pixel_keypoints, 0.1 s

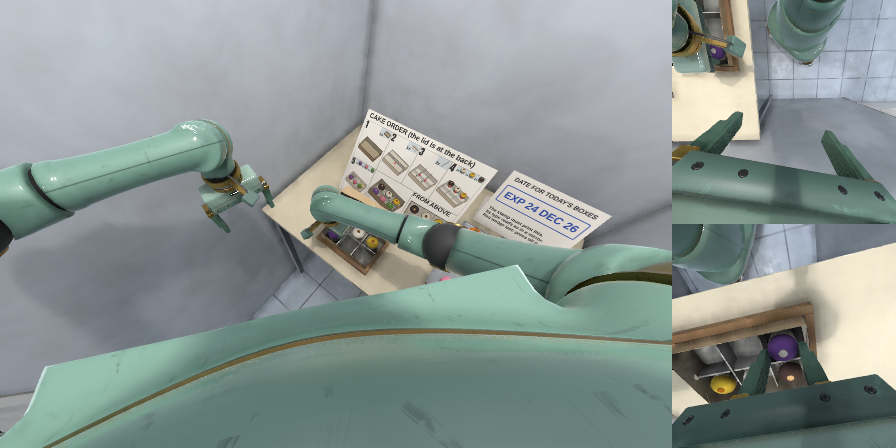R -2 24 755, 11 36 93, -78 -55 30, 39. L -216 -23 554, 3 52 85, -80 52 -29, 110. Base. Camera 720, 0 -48 -87

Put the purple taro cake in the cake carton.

R494490505504516507493504502 L391435500387506498436464502 B500500500
